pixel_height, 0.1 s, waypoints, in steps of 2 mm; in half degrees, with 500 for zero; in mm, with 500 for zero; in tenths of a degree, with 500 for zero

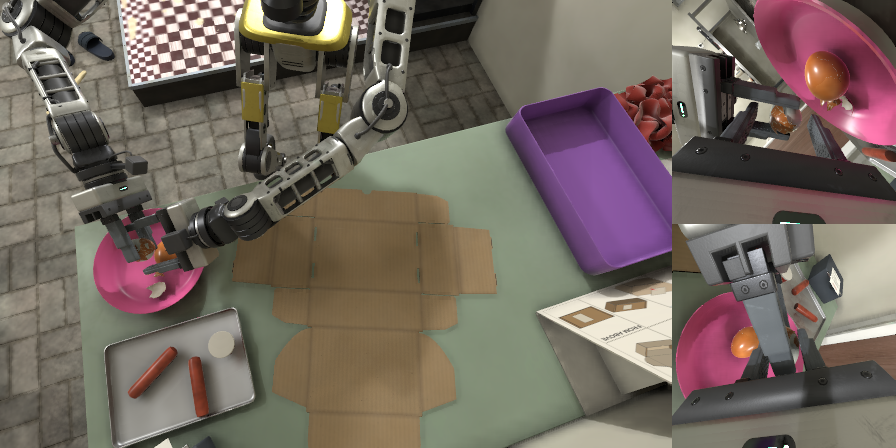R -316 608 175, 34 54 -77, -17 -77 -62, 38. L -313 606 176, -93 34 -17, 34 54 -77, 70. Base. Camera 1498, 4 94 35, 100 -4 0

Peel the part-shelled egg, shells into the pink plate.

R140248445500501500496 L144247446499500500500 B500500500
